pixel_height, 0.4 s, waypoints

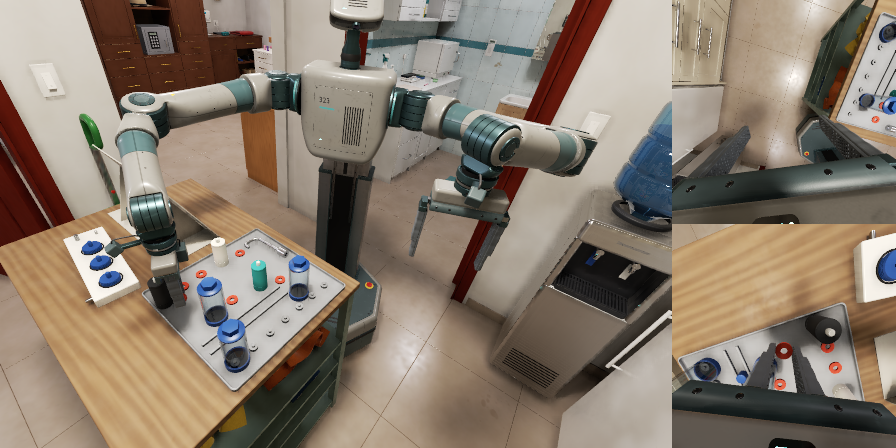R -351 643 517, 0 100 0, -42 0 91, 31. L 269 430 488, 0 100 0, -97 0 24, 128. Base. Camera 727, 5 60 80, 100 -8 0

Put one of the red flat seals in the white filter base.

R153264153500510499492 L444255297500500500500 B500500500
